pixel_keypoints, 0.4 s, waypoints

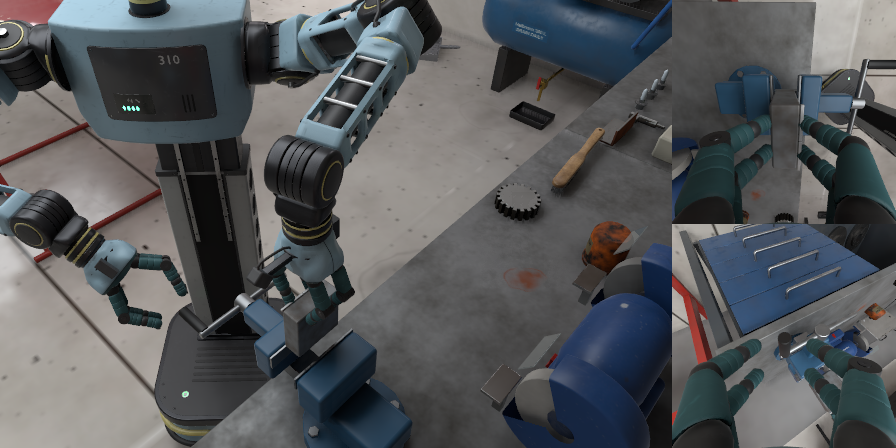R -270 126 921, 74 60 30, 60 -79 11, 46, tips 19 -31 131, 19 31 131, -19 31 131, -19 -31 131. L -33 103 776, 0 72 69, -72 -47 50, 23, tips 19 20 130, 19 -19 131, -19 -19 130, -19 21 130. Camera 1748, 0 -73 -69

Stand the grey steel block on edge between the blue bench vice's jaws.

R276559507329644507351603506t500504499i500494500m500494500r500506500 L472556539468634530481651540t500474488i500539474m500539475r500463478
